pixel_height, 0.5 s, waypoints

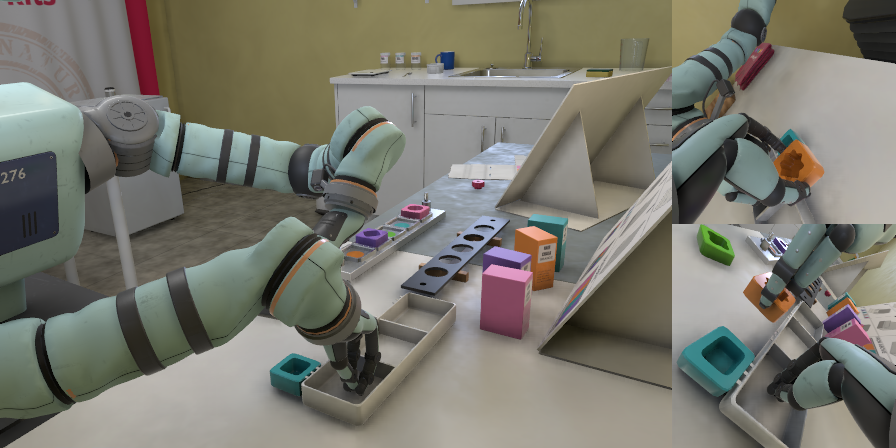R 2 370 521, 1 100 0, 58 -1 81, 0, tips 11 41 102, 18 37 104, 4 40 104. L -32 316 603, 0 100 0, 56 0 83, 24, tips 13 -15 105, 12 -65 105, 5 -37 55. Base. Camera 384, -2 33 94, 100 5 0

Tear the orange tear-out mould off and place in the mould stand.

R352387009500500500501t505520488i498486492m501493496 L324288078500487500485t501478494i503523494m500499498 B500500500
